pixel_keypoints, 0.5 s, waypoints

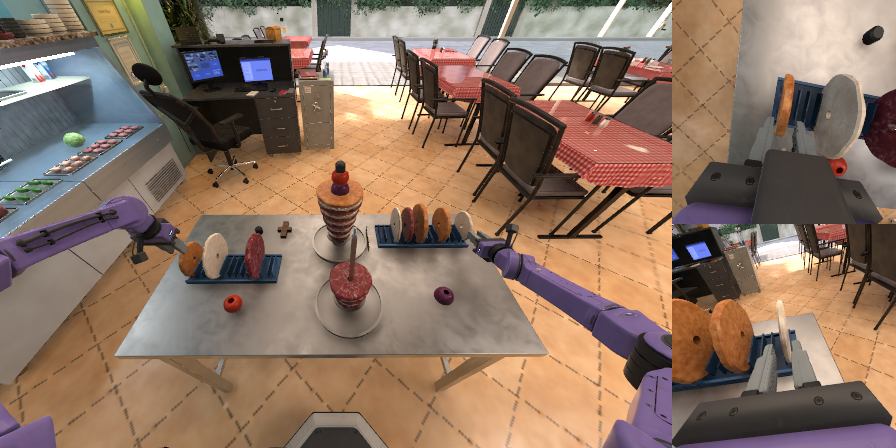R 516 42 831, -1 -39 92, 100 -1 1, 23. L -510 79 719, 0 51 86, 100 -1 0, 29. Base. Head 0 45. Camera 718, 0 -71 -70

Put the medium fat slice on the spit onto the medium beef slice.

R651530551627508544636508544 L315508500 B500500500
